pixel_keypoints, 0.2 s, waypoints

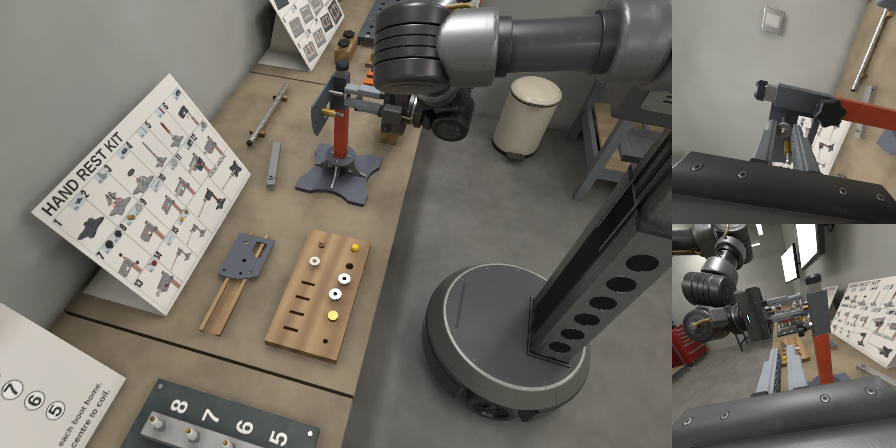R 114 -322 982, -34 72 -61, -94 -27 21, 10. L 30 -261 874, -95 -26 20, -1 64 77, 21. Base. Camera 771, 1 -64 -77

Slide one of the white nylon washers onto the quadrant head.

R561252499555292499540287501 L567323502510318500510296505 B499500500
